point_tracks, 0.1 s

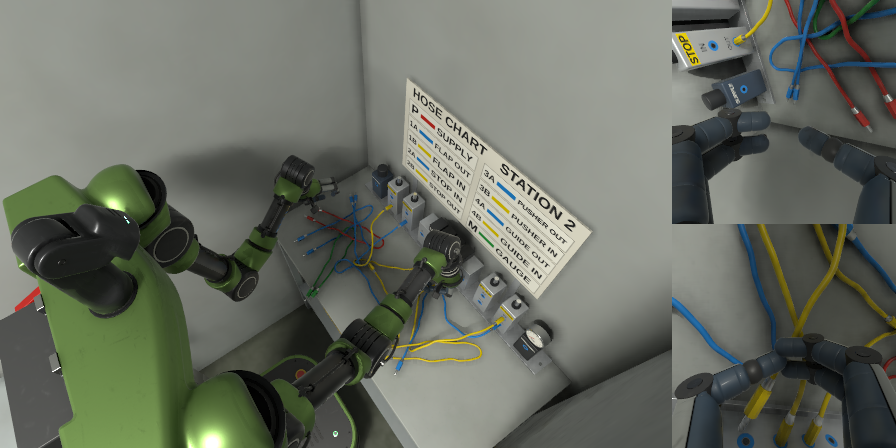R 281 198 1300, -25 47 85, -86 -51 2, 0, tips 0 -7 128, 12 1 129, -12 4 130. L -22 -96 1391, 61 7 79, -73 44 52, 23, tips 0 21 130, 12 -20 130, -12 -20 131. Base. Camera 1277, -10 -52 -85
0: (445.8, 273.5, 1.198)
1: (429.9, 289.6, 1.299)
2: (424.3, 286.2, 1.300)
3: (0.000, -0.007, 0.128)
4: (0.012, 0.001, 0.129)
5: (-0.012, 0.004, 0.130)
10: (303.9, 188.4, 1.296)
11: (323.6, 196.6, 1.402)
12: (333.2, 190.2, 1.379)
13: (0.000, 0.021, 0.130)
14: (0.012, -0.020, 0.130)
15: (-0.012, -0.020, 0.131)
base: (0.000, 0.000, 0.000)

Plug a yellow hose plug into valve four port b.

0: (445.8, 270.1, 1.204)
1: (430.6, 289.1, 1.301)
2: (424.6, 286.0, 1.301)
3: (0.000, -0.001, 0.124)
4: (0.012, -0.002, 0.127)
5: (-0.012, -0.002, 0.127)
10: (303.9, 188.5, 1.296)
11: (323.7, 196.6, 1.402)
12: (333.2, 190.3, 1.379)
13: (0.000, 0.020, 0.129)
14: (0.012, -0.019, 0.130)
15: (-0.012, -0.019, 0.131)
